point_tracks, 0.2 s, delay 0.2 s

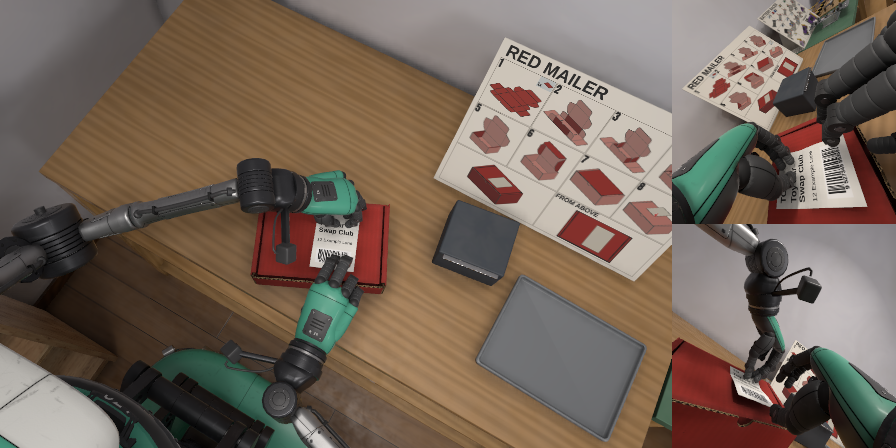R 1 83 865, 30 -40 86, 29 -82 -49, 30, tips 15 24 124, 24 69 125, 6 69 126, -10 40 66, -22 39 60. L 9 -6 927, 10 31 95, -97 25 2, 7, tips 16 -36 124, 24 -58 125, 6 -59 126, -10 -40 66, -21 -39 59. Base. Camera 960, 2 -34 -94
0: (310.4, 313.9, 0.761)
1: (331.2, 285.0, 0.877)
2: (340.0, 261.5, 0.852)
3: (0.015, 0.024, 0.124)
4: (0.024, 0.069, 0.125)
5: (0.006, 0.069, 0.126)
6: (-0.010, 0.040, 0.066)
7: (-0.022, 0.039, 0.060)
10: (333.5, 195.2, 0.814)
11: (332.9, 221.4, 0.928)
12: (347.9, 217.6, 0.927)
13: (0.016, -0.036, 0.124)
14: (0.024, -0.058, 0.125)
15: (0.006, -0.059, 0.126)
16: (-0.010, -0.040, 0.066)
17: (-0.021, -0.039, 0.059)
base: (0.000, 0.000, 0.000)

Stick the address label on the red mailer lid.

0: (349.0, 322.3, 0.781)
1: (364.3, 293.0, 0.896)
2: (373.8, 270.3, 0.872)
3: (0.014, 0.024, 0.124)
6: (-0.010, 0.040, 0.065)
7: (-0.021, 0.039, 0.060)
10: (332.9, 196.8, 0.818)
11: (327.5, 223.9, 0.932)
12: (350.9, 219.5, 0.931)
13: (0.021, -0.021, 0.126)
14: (0.024, -0.059, 0.126)
15: (0.006, -0.058, 0.126)
16: (-0.010, -0.040, 0.067)
17: (-0.021, -0.039, 0.060)
